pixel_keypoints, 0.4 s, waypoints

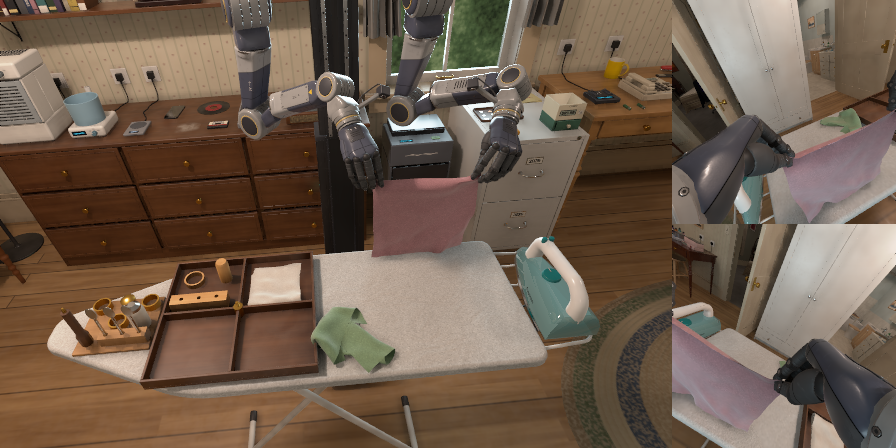R 93 -96 920, 31 83 46, 15 43 -89, 0, tips 16 42 124, 23 50 126, 4 46 125, -13 47 121, -28 49 109. L 327 -114 927, -38 83 41, 1 -44 90, 0, tips 14 -44 125, 23 -51 126, 4 -52 126, -13 -47 121, -27 -49 110. Base. Camera 1649, -5 -77 -64

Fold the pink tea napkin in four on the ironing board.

R527383480540454482542459481t501518492i497488494m501495498r500500500l500501500 L673371482642441483646446482t503478492i497511496m500505497r500500500l500500500
